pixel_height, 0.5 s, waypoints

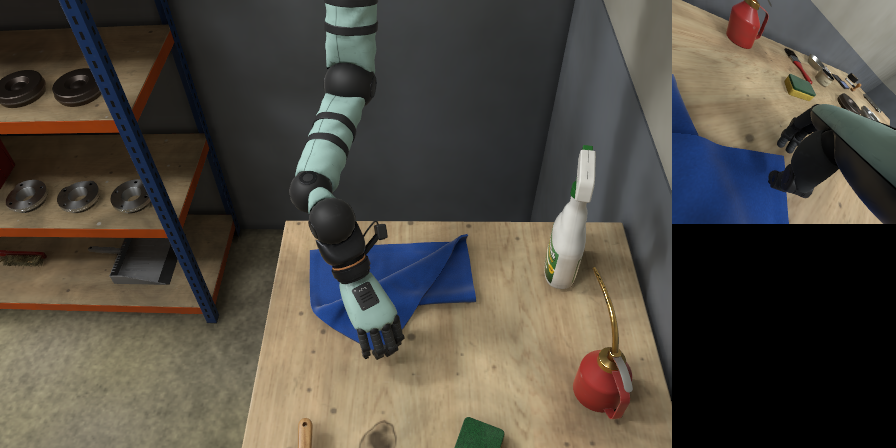R -12 970 594, -1 100 0, 50 0 -87, 35, tips 15 22 124, 23 71 125, 5 72 125, -13 73 122, -33 73 109. Base. Camera 1004, -7 75 66, 100 10 0

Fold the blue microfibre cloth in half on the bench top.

R381339013500500500501t500500500i500500500m500500500r500500500l500500500 B500500500
